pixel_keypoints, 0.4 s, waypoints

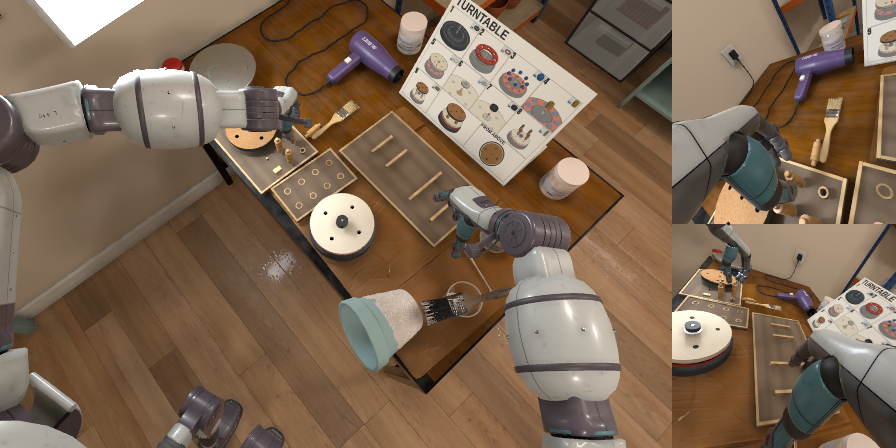R 262 0 877, -16 37 92, -21 -92 34, 85, tips 21 -14 152, 21 130 153, 9 54 93. L -125 -266 1009, 1 34 94, -8 94 -34, 31, tips 21 -32 154, 34 -83 154, 9 -84 154. Base. Camera 1695, -1 -34 -94

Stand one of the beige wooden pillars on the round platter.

R634466500t500501501i500500500m500500499 L448319525453374521455347523t500499500i500500500m500500500 B500500500
